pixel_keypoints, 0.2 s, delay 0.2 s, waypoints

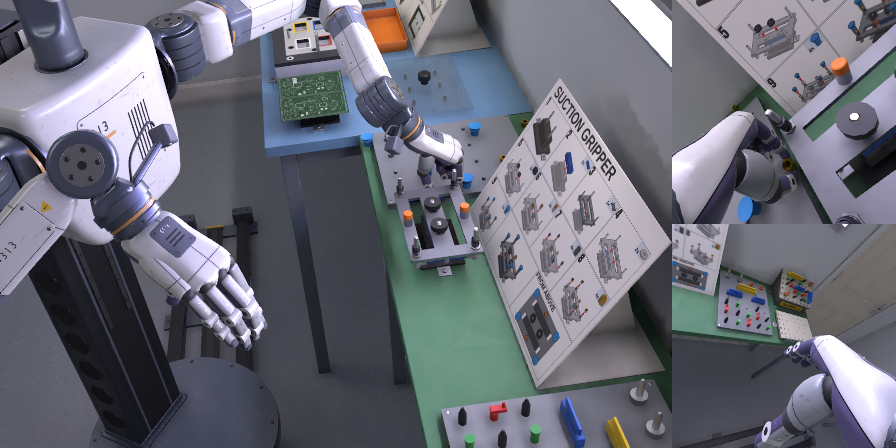R -141 100 877, 10 76 64, 89 23 -40, 96, tips 15 -12 123, 21 106 124, 4 106 125, -13 107 122, -28 104 102. L 204 -65 1454, 10 76 64, -99 5 10, 8, tips 15 -29 124, 15 -62 125, 7 -44 74, -10 -40 66, -21 -39 59. Base. Camera 1754, -10 -76 -64

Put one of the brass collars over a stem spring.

R355511499i500500500m500500500r500500500 L604363495599442495610442496t501492499i502508498m500500498r500500498l501500500 B500500500
